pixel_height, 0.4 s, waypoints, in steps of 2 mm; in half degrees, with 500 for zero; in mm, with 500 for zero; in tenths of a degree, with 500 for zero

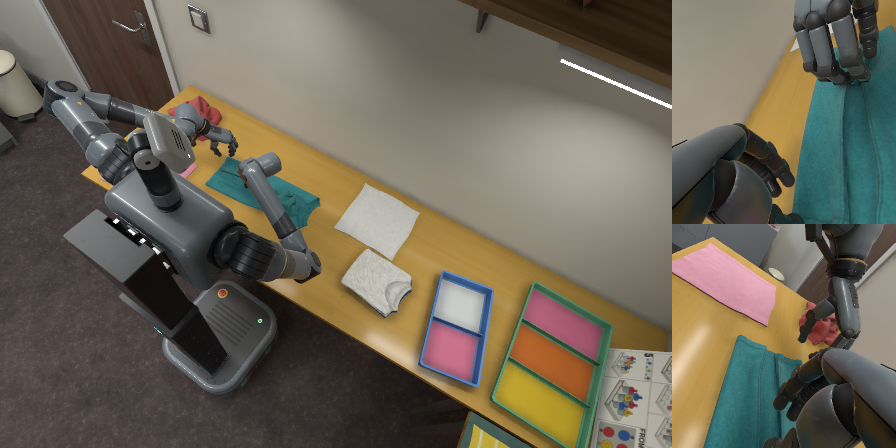R -192 1196 858, 0 100 0, -68 0 74, 26, tips 17 25 123, 25 68 124, 6 68 124, -15 69 121. L -307 1213 1001, 0 100 0, -97 0 -24, 26, tips 17 -26 123, 25 -68 124, 6 -68 124, -14 -68 121. Base. Camera 2115, 10 86 50, 99 -11 0

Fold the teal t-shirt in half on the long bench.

R227180450500465499503t500499500i500501500m500501501r500500500 L227152445500552500503t500502500i500498500m500499500r500499500 B500500500
